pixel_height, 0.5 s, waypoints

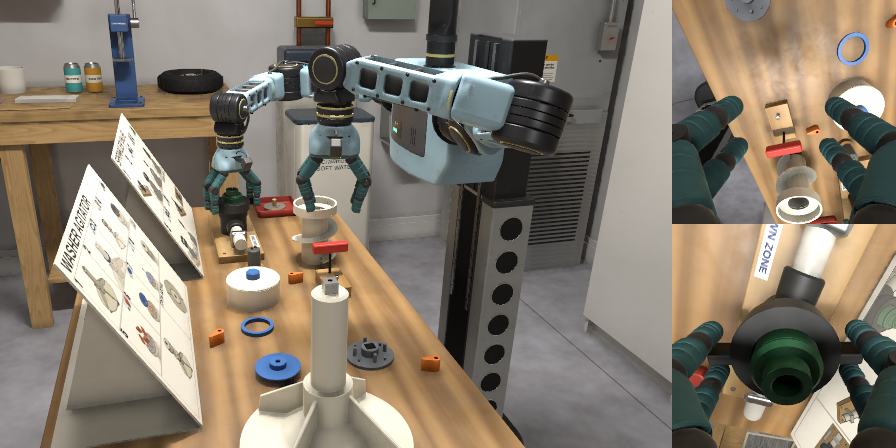R -231 477 1338, 0 100 -1, -82 0 -58, 89, tips 18 -53 131, 19 53 131, -19 54 132, -19 -54 132. L 3 339 967, 0 100 1, -100 0 -2, 59, tips 19 38 131, 19 -38 131, -19 -38 131, -19 38 131. Base. Camera 568, 1 37 93, 100 -2 0

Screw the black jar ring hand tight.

R232201091500500500475t500514500i500487500m500489500r500511500 L332200229500500500501t500500500i500500500m500500500r500500500 B500500500
